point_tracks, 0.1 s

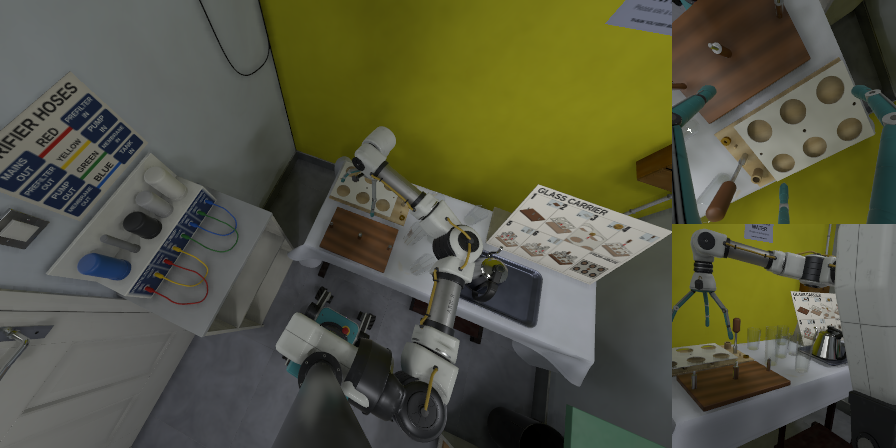R 132 -136 987, 0 37 93, -10 -93 37, 175, tips 0 -112 190, 97 56 190, -96 55 190. Base. Camera 995, 0 -36 -93
0: (370.7, 174.1, 0.875)
1: (370.3, 211.5, 0.951)
2: (363.3, 170.4, 1.022)
3: (0.000, -0.112, 0.190)
4: (0.097, 0.056, 0.190)
5: (-0.096, 0.055, 0.190)
base: (0.000, 0.000, 0.000)

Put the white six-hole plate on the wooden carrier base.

0: (370.7, 170.5, 0.897)
1: (365.0, 207.1, 0.974)
2: (368.3, 167.1, 1.044)
